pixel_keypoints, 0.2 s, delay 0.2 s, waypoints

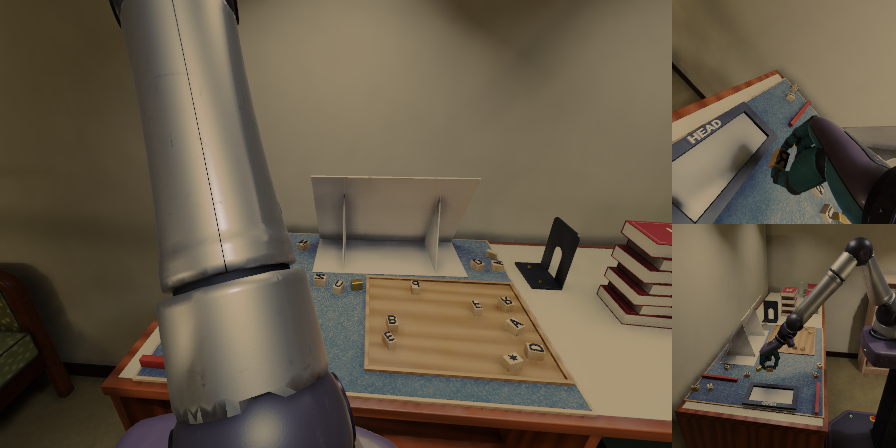R -214 86 796, 2 90 43, -14 -42 89, 14, tips 15 27 124, 15 66 125, 6 44 64, -10 41 57, -22 41 52. Base. Camera 544, -1 -90 -44

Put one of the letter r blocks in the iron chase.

R384477549393547559389543536t501513497i502488497m500501499r500500500l500500500 B500500500
